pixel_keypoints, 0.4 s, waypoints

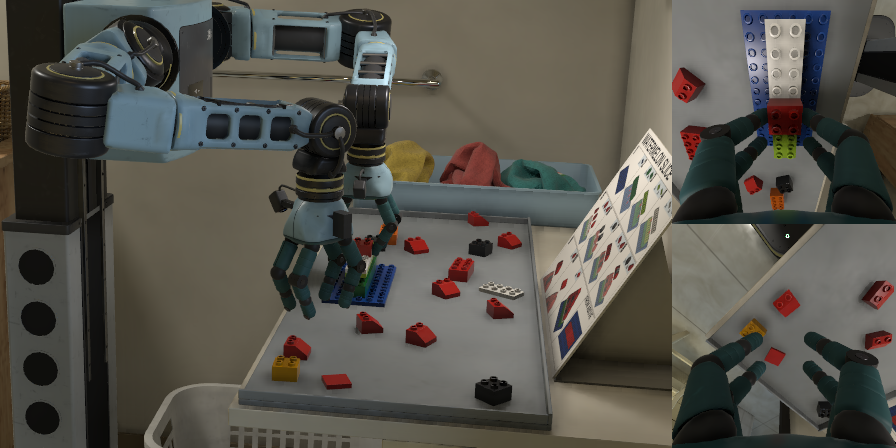R -24 95 1421, -2 96 26, 74 -16 66, 42, tips 18 -30 131, 19 29 131, -19 30 131, -19 -29 131. L 45 30 1773, -1 95 33, -99 -6 14, 25, tips 19 21 130, 19 -19 131, -19 -27 131, -19 30 132. Base. Camera 559, 3 -97 -26

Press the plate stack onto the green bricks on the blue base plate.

R482474500461618499499603501t500499500i500501500m500500500r500500500 L529426501518533501536535502t500474490i500540475m500500500r500500500 B500500500
